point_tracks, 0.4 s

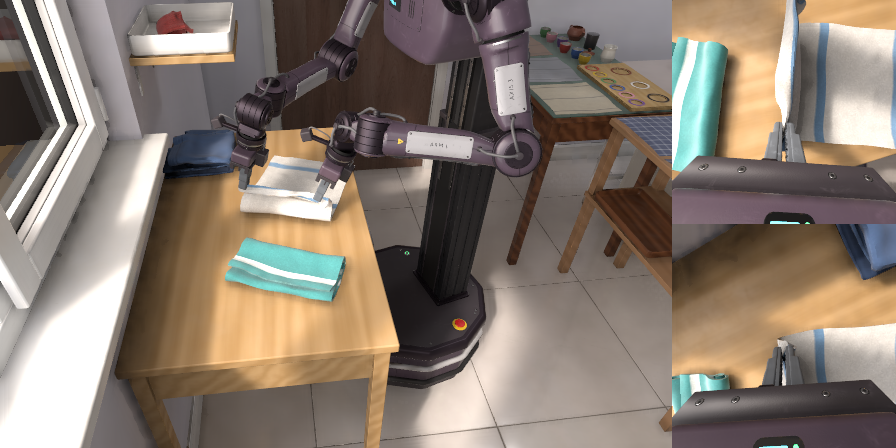R -232 -104 1264, -24 72 65, 25 -60 76, 5. L -41 -72 1227, -37 67 64, 25 -60 76, 4. Base. Camera 1577, 0 -77 -64
0: (249.1, 142.7, 1.186)
1: (241.3, 184.5, 1.255)
2: (245.1, 179.3, 1.274)
10: (336.6, 156.8, 1.150)
11: (319.7, 191.0, 1.237)
12: (317.0, 196.4, 1.218)
base: (0.000, 0.000, 0.000)

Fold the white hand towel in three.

0: (242.2, 159.4, 1.162)
1: (236.3, 198.7, 1.240)
2: (240.4, 191.8, 1.258)
10: (331.6, 173.7, 1.125)
11: (316.1, 204.5, 1.218)
12: (313.9, 210.0, 1.205)
